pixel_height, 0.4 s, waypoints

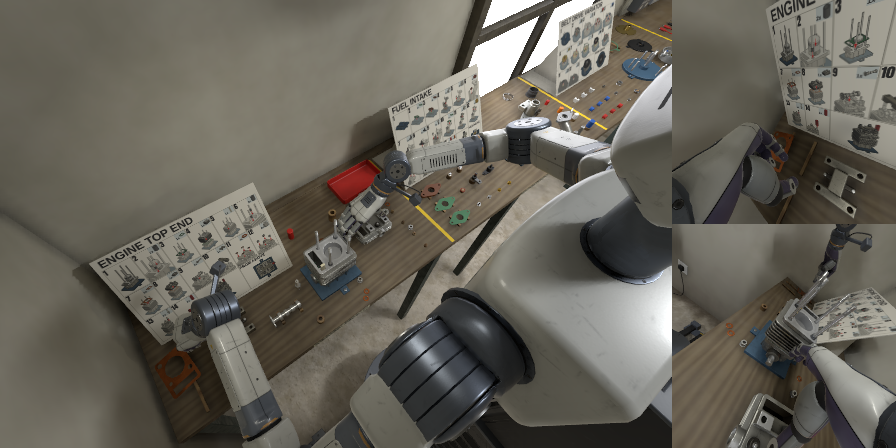R 85 858 534, 0 100 0, -81 0 -59, 96, tips 14 -28 114, 21 121 115, 4 122 115, -13 123 112, -28 118 91. L -315 813 213, 9 100 5, 99 -9 6, 14, tips 15 -26 124, 15 -67 125, 7 -44 74, -9 -41 66, -22 -39 60. Base. Camera 950, 0 84 54, 100 0 0

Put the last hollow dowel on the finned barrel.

R364227092t500500500i500500499m500500500r500500500l499500500 L190344096499454496499t500500500i500500500m500500500r500500500l500500499 B500500500
